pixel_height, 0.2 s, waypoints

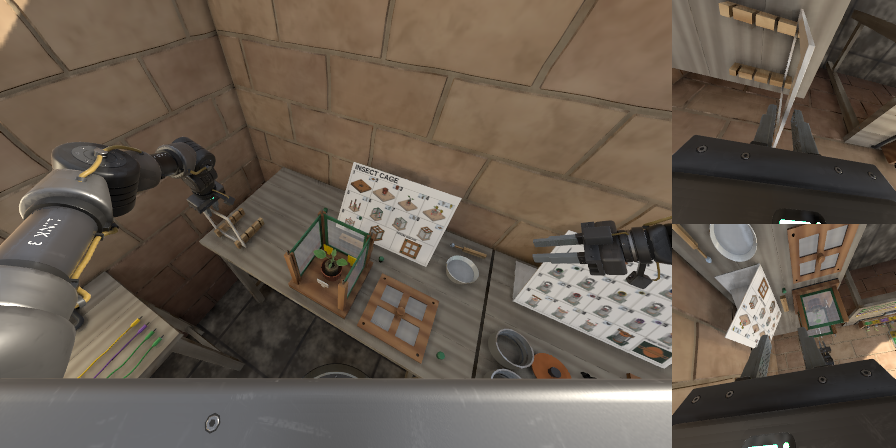R 489 461 281, -62 70 35, -50 -1 -87, 38. L -461 625 554, -29 94 18, -49 2 -87, 22. Base. Head 0 52. Camera 825, 0 79 62, 100 0 0

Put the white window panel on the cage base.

R540249364 L211210194500500500500 B500500500
